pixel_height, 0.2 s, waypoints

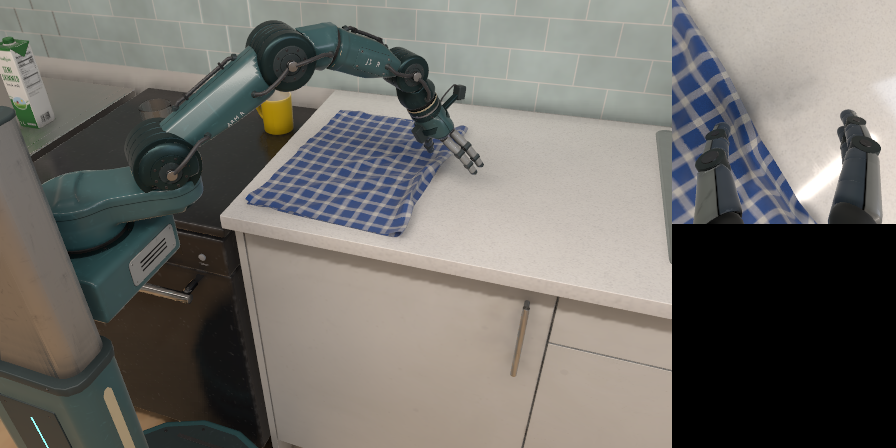R 203 581 1026, 45 87 19, 57 -12 -81, 106, tips 0 -63 122, 10 63 123, -10 63 123. Camera 699, -2 58 81, 100 4 0

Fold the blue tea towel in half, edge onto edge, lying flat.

R453168095499502502499t500500500i500500500m500499501
